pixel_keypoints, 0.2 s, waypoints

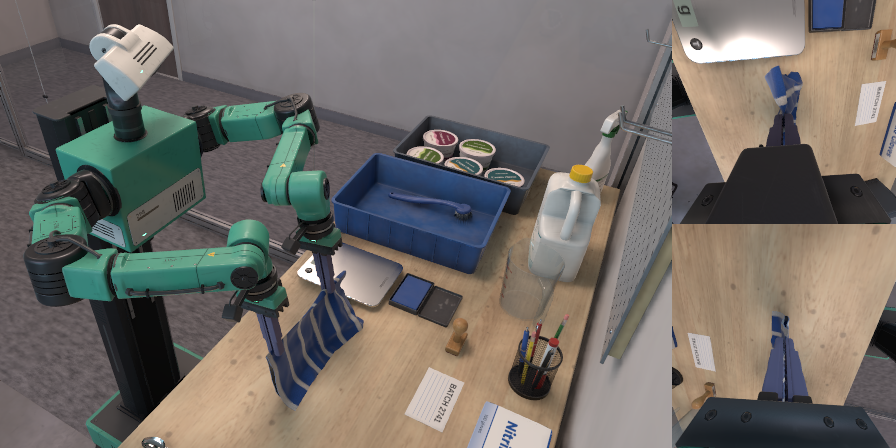R -110 226 998, 14 84 52, -86 -16 48, 2. L -17 128 1132, 14 84 52, 86 16 -48, 3. Camera 1807, 3 -80 -60

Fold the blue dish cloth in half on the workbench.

R413613523427687526420683523 L470526519480596523473593520
